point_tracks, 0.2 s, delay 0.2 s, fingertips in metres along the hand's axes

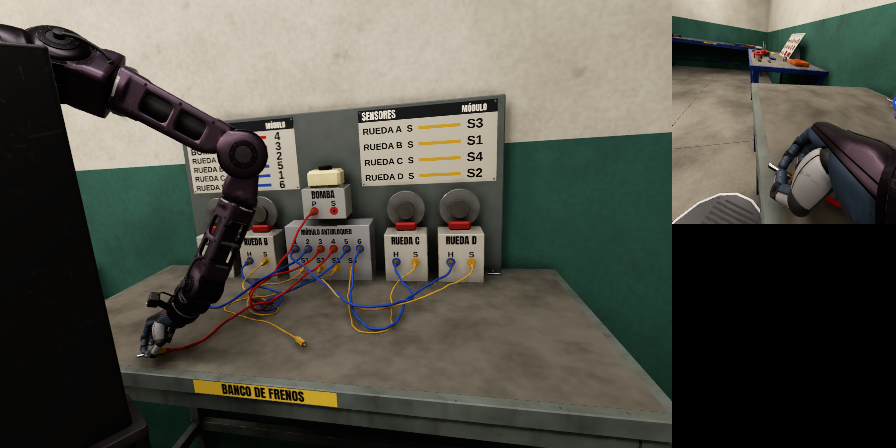R -386 268 768, -33 93 -15, -67 -11 74, 0, tips 15 30 90, 16 43 92, 6 37 53, -8 36 47, -18 35 43. Base. Camera 423, -7 -97 -22
0: (167.4, 298.4, 0.786)
1: (145.5, 357.4, 0.760)
2: (142.6, 353.7, 0.775)
3 thumb: (0.015, 0.030, 0.090)
4 index: (0.016, 0.043, 0.092)
5 middle: (0.006, 0.037, 0.053)
6 ring: (-0.008, 0.036, 0.047)
7 little: (-0.018, 0.035, 0.043)
base: (0.000, 0.000, 0.000)

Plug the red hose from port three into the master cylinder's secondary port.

0: (185.6, 296.2, 0.788)
1: (165.1, 354.1, 0.770)
2: (162.9, 350.2, 0.786)
3 thumb: (0.016, 0.042, 0.084)
4 index: (0.019, 0.030, 0.082)
6 ring: (-0.008, 0.035, 0.048)
